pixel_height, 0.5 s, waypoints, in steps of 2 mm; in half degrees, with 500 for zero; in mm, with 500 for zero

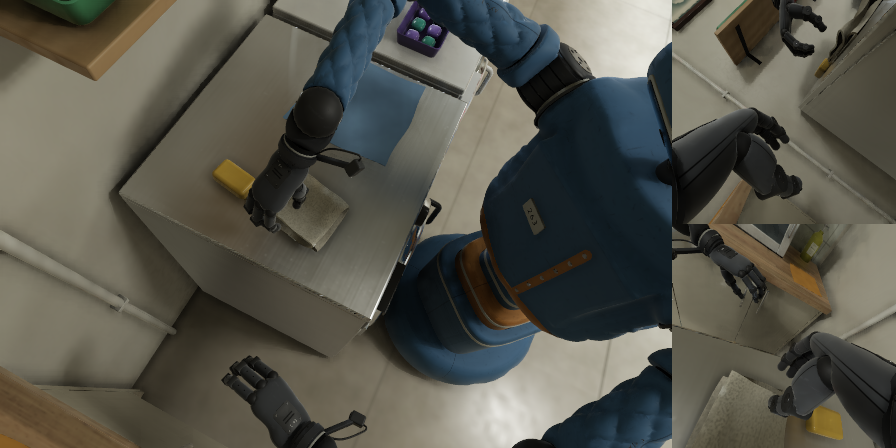R -31 684 312, 9 99 6, -74 11 -66, 38, tips 17 19 124, 26 75 125, 6 74 125, -15 75 121. L -77 784 24, -59 75 28, 46 60 -65, 52, tips 17 -12 124, 27 -81 124, 6 -81 124, -16 -81 121. Camera 1618, 9 92 39, 100 -9 0

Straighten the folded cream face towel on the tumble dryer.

R278202462502543495493t500507499i500495499m500498500r501496500 L251381417500500500499t500500500i500500500m500500500r500500500
